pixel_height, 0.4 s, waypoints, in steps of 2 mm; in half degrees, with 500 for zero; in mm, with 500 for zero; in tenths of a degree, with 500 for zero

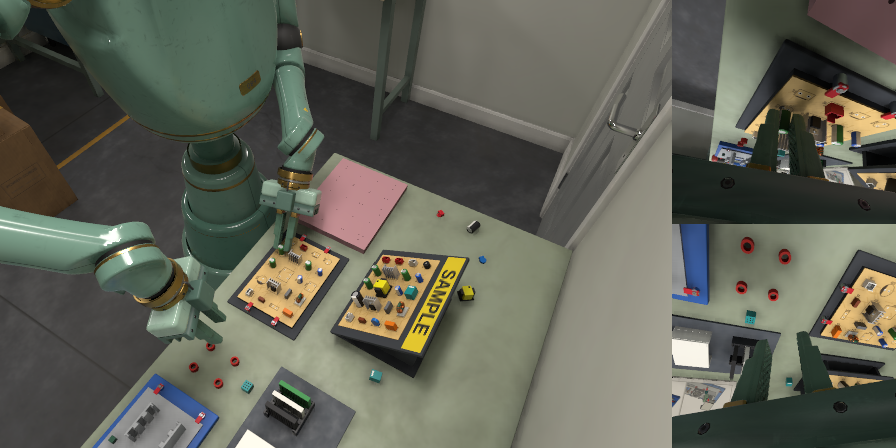R -181 662 314, 34 94 0, 1 0 100, 26. L -98 748 539, -18 77 -61, 96 0 -28, 11. Base. Camera 1585, 1 79 62, 100 -1 0

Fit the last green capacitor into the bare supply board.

R214326461 L283242418500500500497 B500500500
